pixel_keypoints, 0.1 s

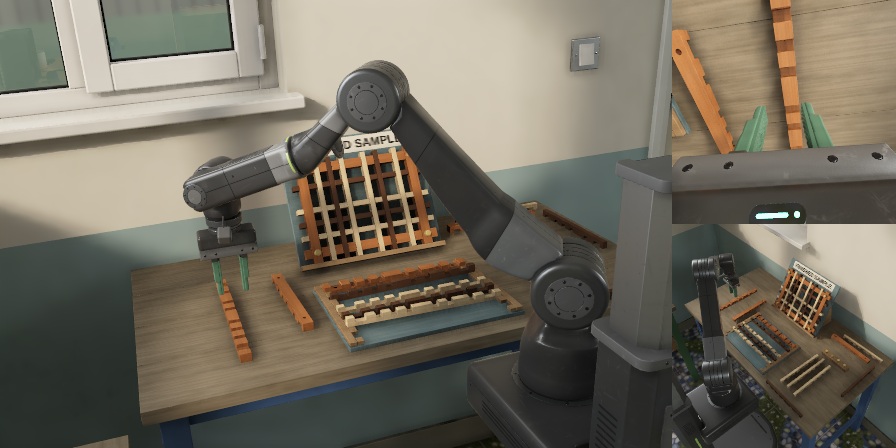R -206 123 1369, 7 93 37, -97 15 -21, 38. Base. Camera 1481, -6 -93 -36

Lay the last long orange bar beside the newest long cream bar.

R385508501406586502377594500 B500500500
